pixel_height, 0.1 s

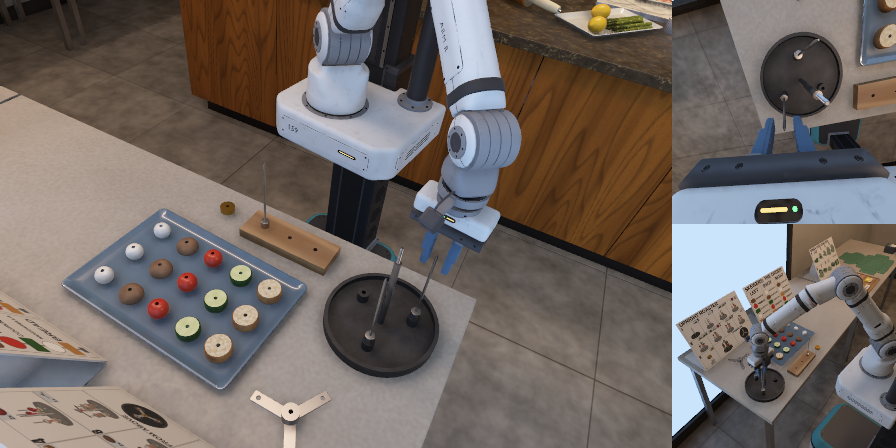R 212 527 477, 0 100 0, -82 0 57, 26. Base. Camera 708, 7 70 71, 99 -10 0

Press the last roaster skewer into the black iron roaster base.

R437239217500500500500 B500500500
